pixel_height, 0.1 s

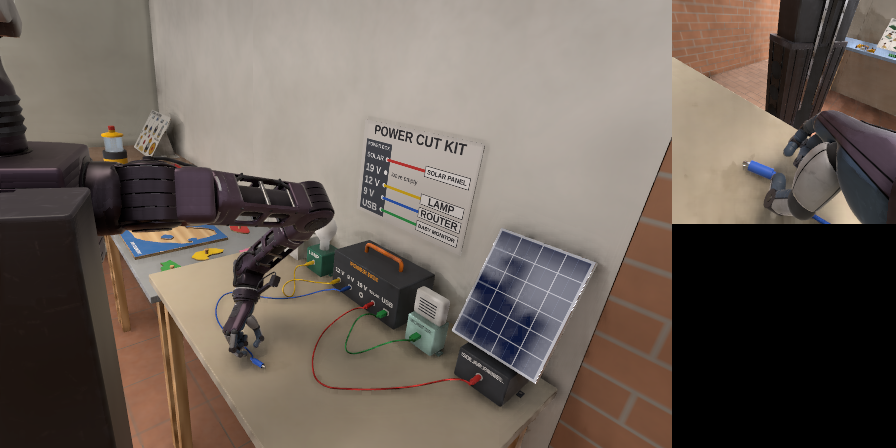R -147 614 703, 43 86 -28, -58 3 -81, 12, tips 14 22 90, 14 57 92, 6 36 62, -9 34 55, -18 33 50. Base. Camera 639, 3 37 93, 100 -8 0

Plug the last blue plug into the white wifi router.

R255360009500500500499t500500500i500500499m500500500r500500500l500500500 B500500500
